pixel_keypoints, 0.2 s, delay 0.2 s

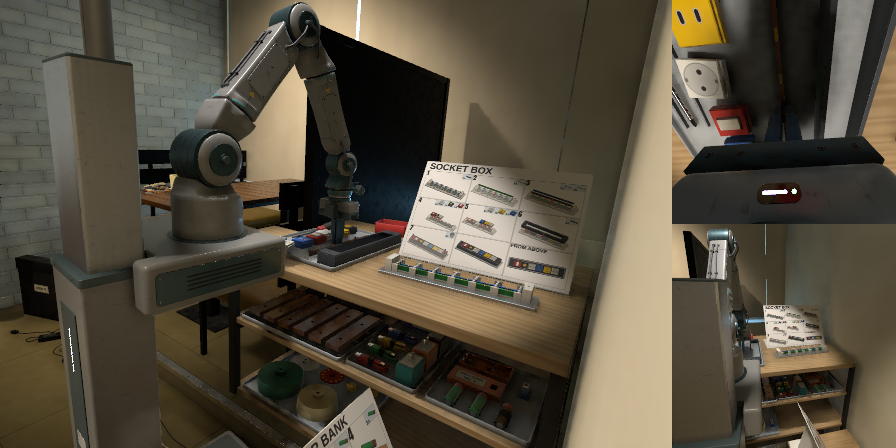R 3 49 1120, -5 97 22, 78 18 -60, 4. Base. Camera 323, 5 -97 -22

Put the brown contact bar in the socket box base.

R503448494499508492502510497
